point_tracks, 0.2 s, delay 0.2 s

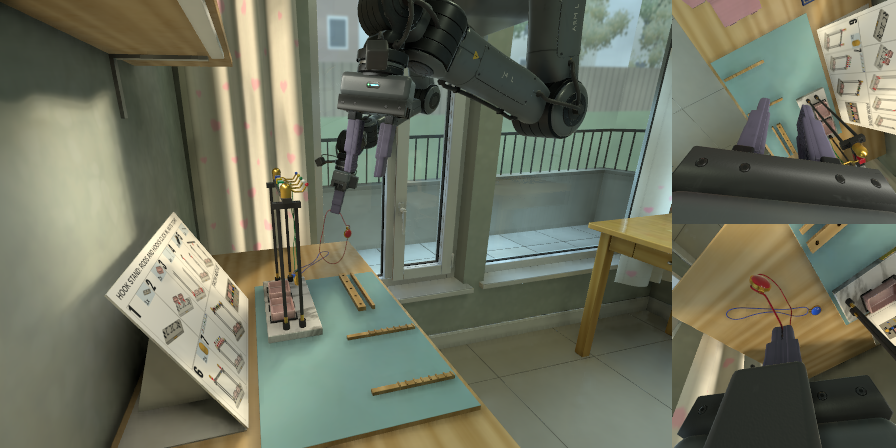R 0 -46 1066, -22 95 24, -23 19 -96, 0. L 43 -85 499, -13 96 26, -93 -21 31, 34. Base. Camera 472, -2 -95 -30
0: (343.5, 170.8, 1.038)
1: (335.6, 207.9, 1.076)
2: (334.1, 208.9, 1.057)
10: (378.3, 77.7, 0.468)
11: (347.4, 162.2, 0.507)
12: (382.5, 168.1, 0.490)
base: (0.000, 0.000, 0.000)

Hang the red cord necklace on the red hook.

0: (350.9, 141.7, 1.018)
1: (339.5, 180.1, 1.053)
2: (338.2, 180.3, 1.033)
10: (378.2, 77.8, 0.468)
11: (347.3, 162.3, 0.507)
12: (382.3, 168.1, 0.490)
